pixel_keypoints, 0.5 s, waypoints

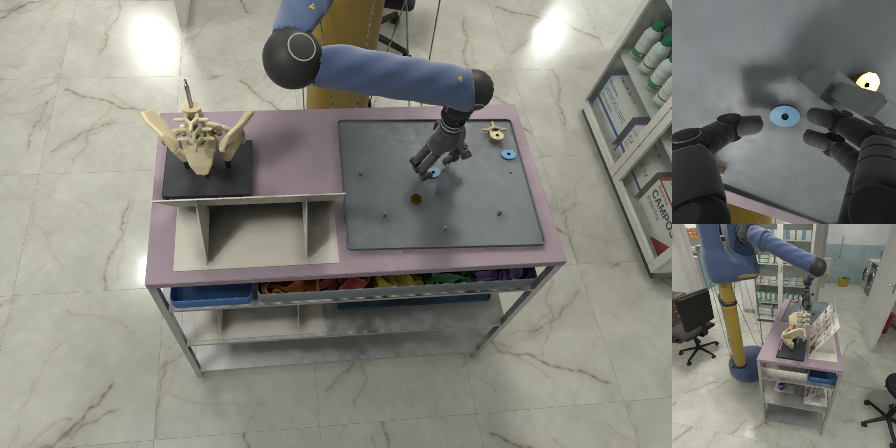R 282 -159 1569, -7 50 86, -85 42 -31, 49, tips 0 -36 160, 15 36 161, -15 35 161. Base. Camera 2159, 6 -50 -86

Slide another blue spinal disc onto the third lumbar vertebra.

R605385518607416517585431516t500500500i500500500m500500500 B500500500
